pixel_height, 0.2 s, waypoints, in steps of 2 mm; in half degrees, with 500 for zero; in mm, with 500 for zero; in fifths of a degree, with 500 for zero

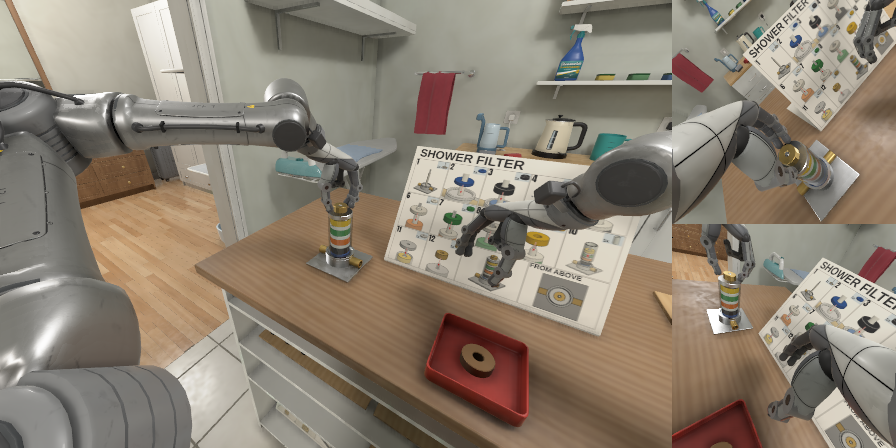R 252 278 375, -26 97 -2, -8 0 100, 68, tips 12 9 134, 26 92 136, 7 93 136, -11 43 71. L 9 240 546, -1 100 -1, -79 -1 -61, 38, tips 14 -24 134, 25 -78 135, 7 -78 135, -11 -44 71. Head 35 28. Camera 1282, 0 47 88, 100 0 0

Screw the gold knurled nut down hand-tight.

R478262502500500500501t500500500i500500500m500499500r500500499 L339203521501445500501t500500500i500499499m500499499r500500499 E499500
